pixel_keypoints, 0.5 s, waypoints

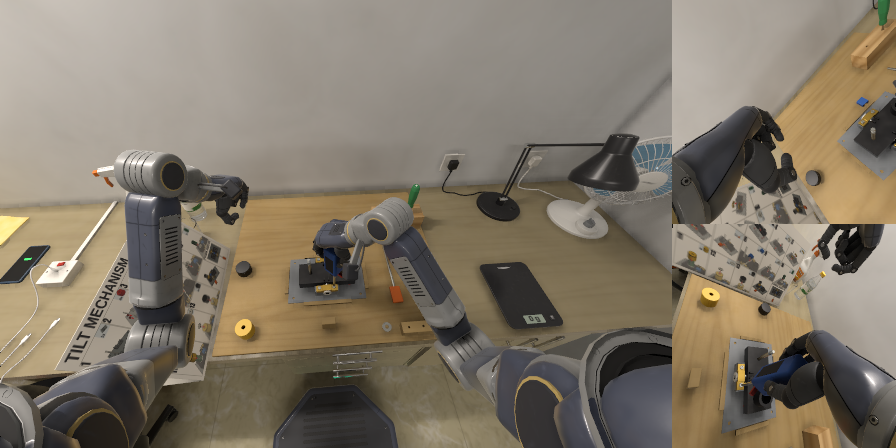R -8 85 618, 4 57 82, -90 -34 28, 34, tips 26 23 124, 20 73 125, 4 70 126, -13 67 121, -28 68 109. L -236 -26 590, 0 64 77, -20 75 -63, 11, tips 18 -29 107, 17 -65 108, 7 -44 74, -10 -40 66, -22 -39 59. Base. Head -4 50. Camera 760, 0 -64 -77

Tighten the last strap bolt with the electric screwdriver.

R493512507502554509489545502t495535487i500479494m501489496r500496499l500500500 L386424501402488504405478497t500500500i500500500m500500500r500500500l500500500 B500500500
